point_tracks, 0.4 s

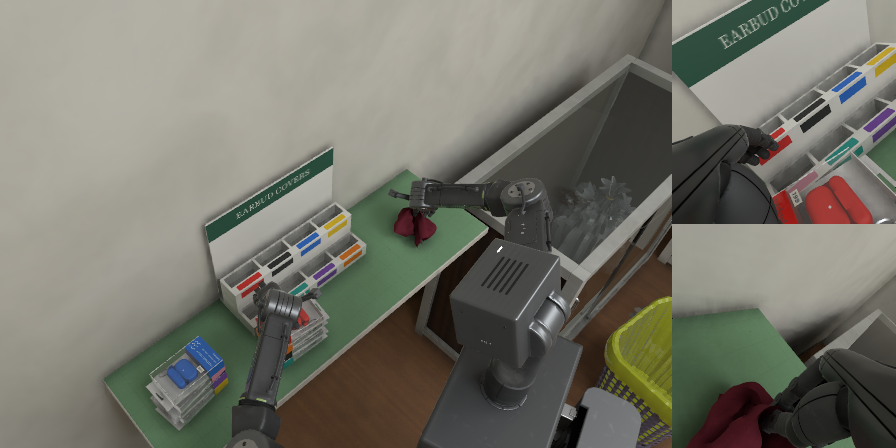R 231 -34 1736, -11 61 78, 44 -67 59, 0, tips 16 34 105, 18 46 107, 4 43 106, -9 34 100, -24 40 92. L -120 189 1390, 18 52 83, 57 63 -52, 81, tips 13 19 99, 18 -98 99, 3 -99 100, -10 -99 97, -23 -95 81. Base. Camera 2207, 3 -65 -76
0: (426.1, 183.0, 1.643)
1: (415.2, 213.5, 1.730)
2: (417.7, 208.8, 1.742)
3: (0.016, 0.034, 0.105)
4: (0.018, 0.046, 0.107)
5: (0.004, 0.043, 0.106)
6: (-0.009, 0.034, 0.100)
7: (-0.024, 0.040, 0.092)
10: (267.7, 283.0, 1.290)
11: (293.9, 322.2, 1.363)
12: (270.7, 291.0, 1.416)
13: (0.013, 0.019, 0.099)
14: (0.018, -0.098, 0.099)
15: (0.003, -0.099, 0.100)
16: (-0.010, -0.099, 0.097)
17: (-0.023, -0.095, 0.081)
base: (0.000, 0.000, 0.000)

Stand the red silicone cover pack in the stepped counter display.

0: (424.3, 191.7, 1.666)
1: (413.7, 221.2, 1.754)
2: (416.3, 216.5, 1.766)
3: (0.020, 0.075, 0.077)
4: (0.015, 0.017, 0.091)
5: (0.004, 0.029, 0.098)
6: (-0.009, 0.034, 0.099)
10: (267.8, 282.9, 1.290)
11: (294.1, 322.2, 1.363)
12: (270.9, 291.0, 1.416)
17: (-0.023, -0.096, 0.079)
